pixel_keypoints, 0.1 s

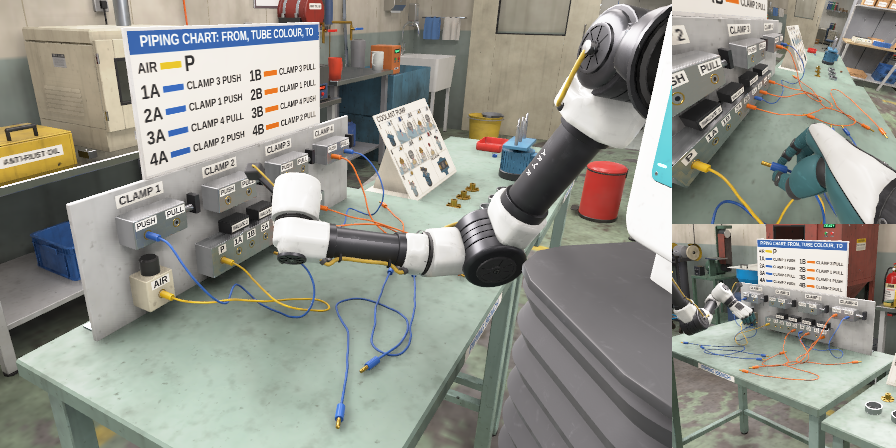R -92 60 993, -40 72 57, 55 -31 77, 1, tips 16 36 124, 16 58 125, 6 45 63, -10 42 56, -22 42 51. Base. Camera 528, 1 -92 -38

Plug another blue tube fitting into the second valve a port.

R478471532453539533458536528t501512496i502489496m500500500r500499501l501499500 B500500500
